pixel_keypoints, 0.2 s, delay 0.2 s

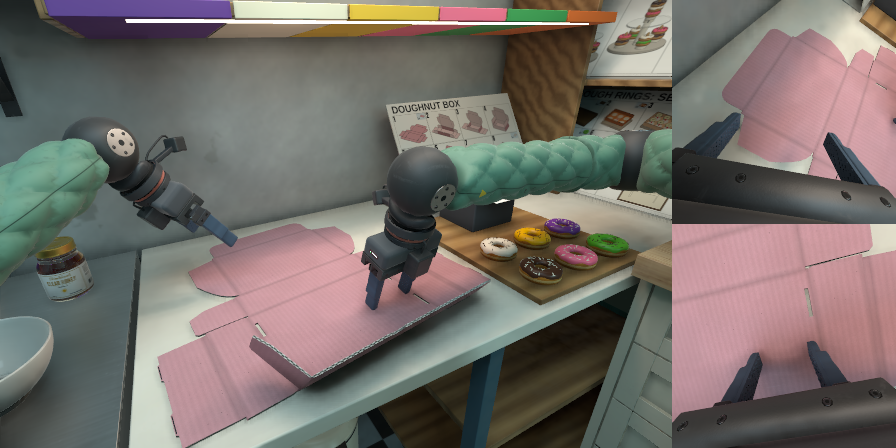R 86 111 573, -11 80 60, 82 -26 50, 60. L -225 13 626, 44 54 72, 77 19 -61, 110. Base. Camera 354, -4 -91 -40

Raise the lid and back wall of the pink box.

R567530513532628509570600511 L334446553395534529356511526 B500500500
